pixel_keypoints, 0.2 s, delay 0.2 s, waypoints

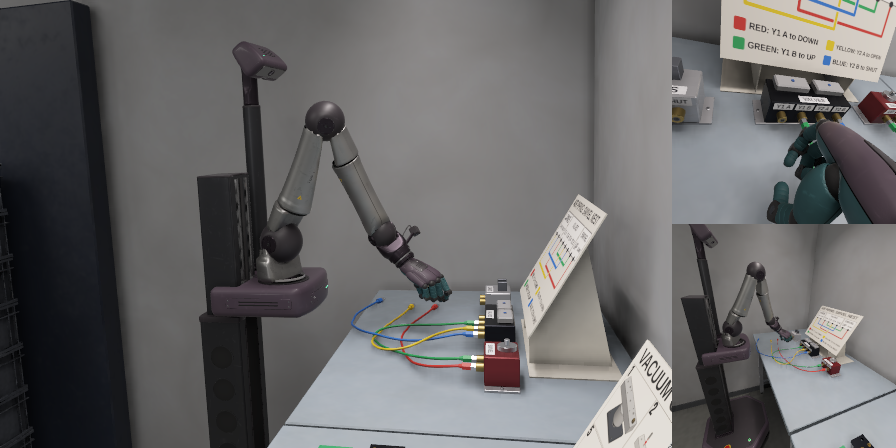R 271 212 1672, 27 90 33, 70 5 -71, 9, tips 17 30 106, 18 64 108, 7 43 74, -10 41 66, -21 39 59. Base. Camera 510, -5 -99 -13

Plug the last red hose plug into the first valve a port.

R589556578588608580600609583t500500500i500501500m500500499r500500500l500500500 B500500500
